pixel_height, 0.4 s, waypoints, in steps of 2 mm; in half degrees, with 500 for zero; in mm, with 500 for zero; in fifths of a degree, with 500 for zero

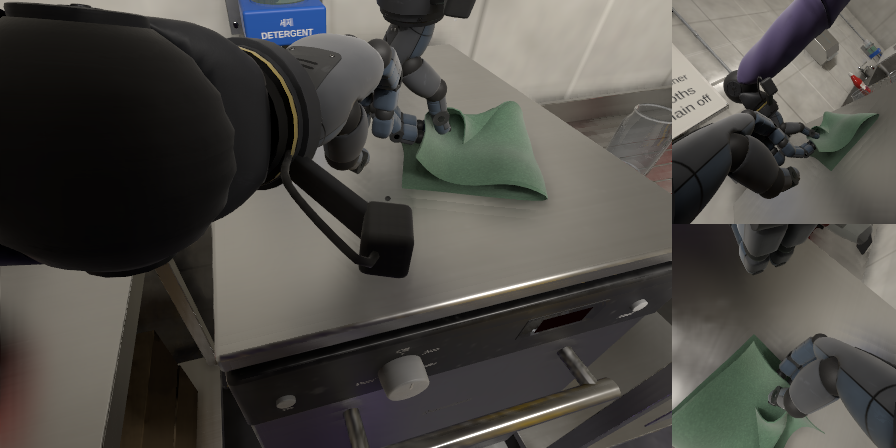R 102 199 355, 65 76 4, -76 63 16, 0, tips 17 27 106, 26 42 107, 7 42 107. L 23 146 249, 23 82 52, -34 57 -75, 12, tips 17 -25 105, 26 -53 106, 7 -53 106. Head -15 44. Camera 1352, 0 70 72, 100 0 0

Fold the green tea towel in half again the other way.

R428128577t504535482i500476483m500485491 L462155588514493493502t500500501i500498501m500498501 E500500
